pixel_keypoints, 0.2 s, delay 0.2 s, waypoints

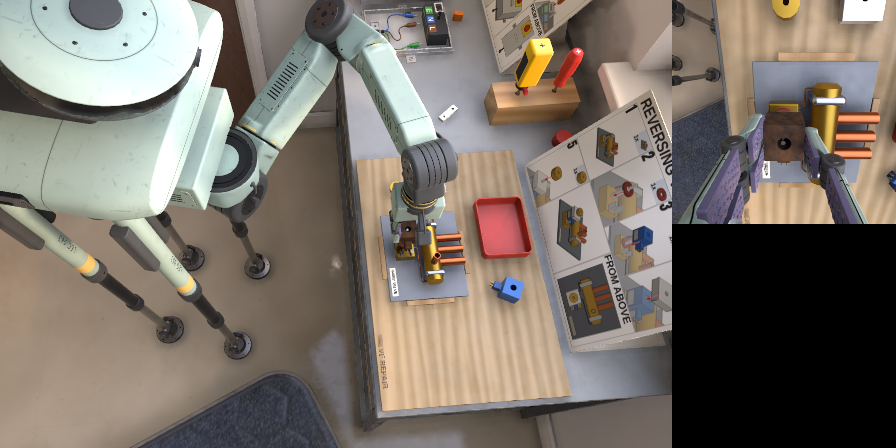R 141 8 1034, -1 40 92, 100 -6 3, 36. Base. Camera 1053, 0 -40 -92

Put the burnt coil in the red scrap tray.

R580459488558501490584499489 B500500500
